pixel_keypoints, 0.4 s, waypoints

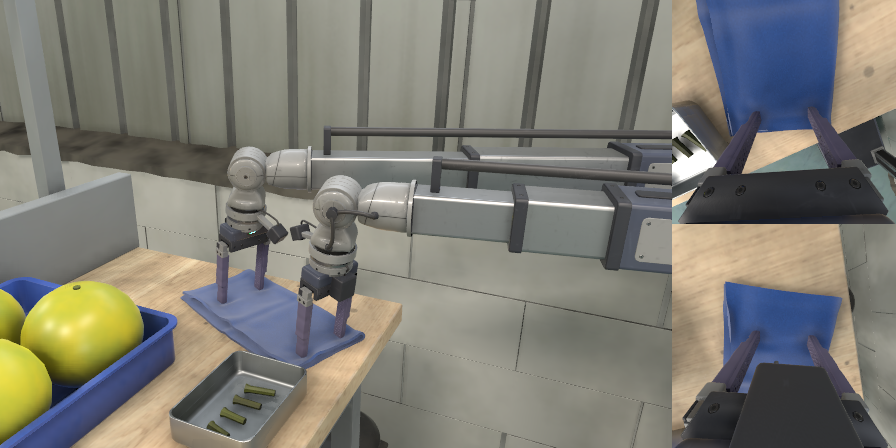R -175 120 1042, -13 89 44, 72 -23 66, 70. L -23 180 889, -11 88 45, 72 -24 65, 69. Camera 1402, 1 -94 -35

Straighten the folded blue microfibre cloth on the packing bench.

R406512493382611489421588494 L498571504508652506467686498
